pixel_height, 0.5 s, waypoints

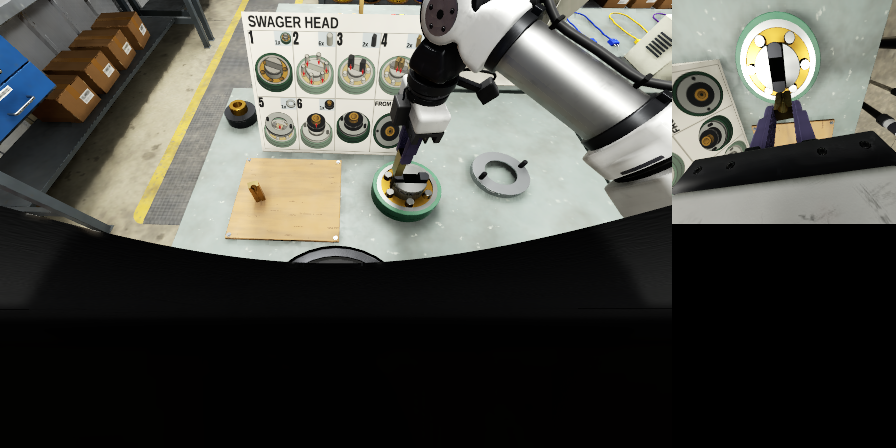R 138 335 332, 0 100 0, 10 0 -100, 23. Base. Head 0 63. Camera 483, 0 89 45, 100 0 0

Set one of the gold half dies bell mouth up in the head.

R418150144500514500477 B500500500
